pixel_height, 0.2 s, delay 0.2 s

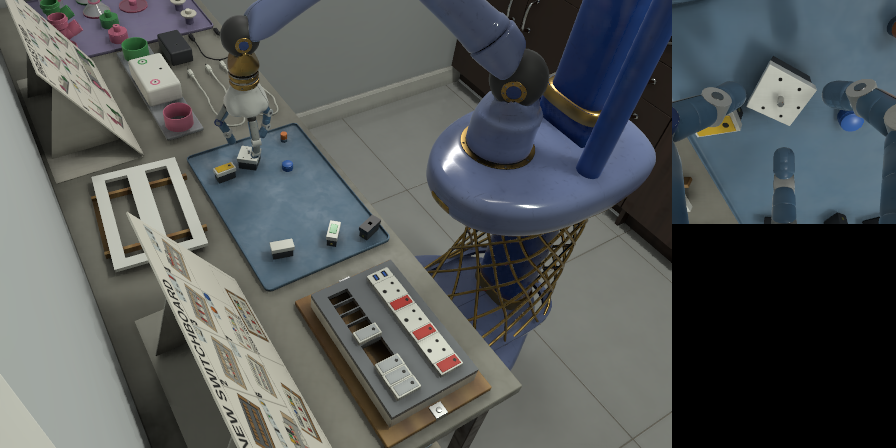R -148 857 1011, 1 100 -1, 99 -1 -15, 61, tips 0 -38 146, 33 19 146, -34 19 146. Base. Camera 927, 3 74 67, 100 -5 0

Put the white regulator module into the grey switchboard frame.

R248142064500500500499t500500500i500500500m500500500 B500500500
